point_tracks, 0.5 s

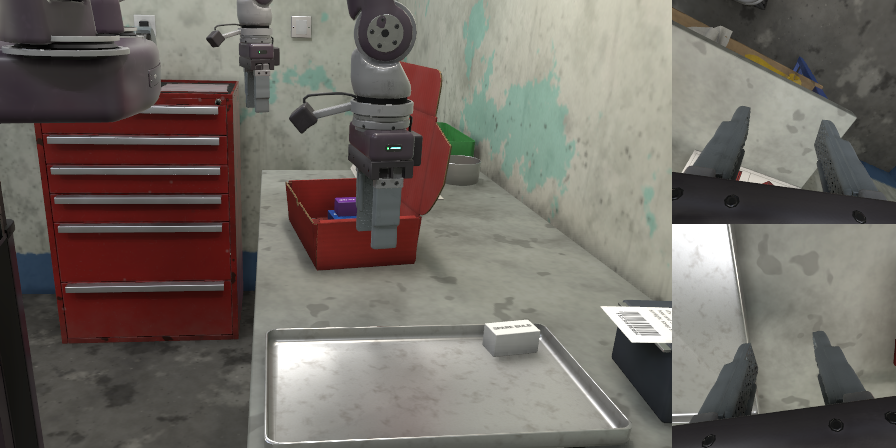R 47 6 728, -2 95 33, -24 -32 92, 52. L -164 -250 1278, -2 94 33, -38 -31 87, 60. Base. Camera 358, 3 -95 -32
0: (379.6, 127.3, 0.689)
1: (384.2, 238.3, 0.695)
2: (366.2, 218.3, 0.761)
10: (254.8, 43.1, 1.239)
11: (251.2, 100.4, 1.313)
12: (261.6, 105.8, 1.243)
base: (0.000, 0.000, 0.000)

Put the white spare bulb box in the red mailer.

0: (431.5, 150.2, 0.626)
1: (435.6, 272.2, 0.631)
2: (411.6, 247.8, 0.697)
10: (255.0, 43.1, 1.238)
11: (251.4, 100.4, 1.312)
12: (261.7, 105.8, 1.242)
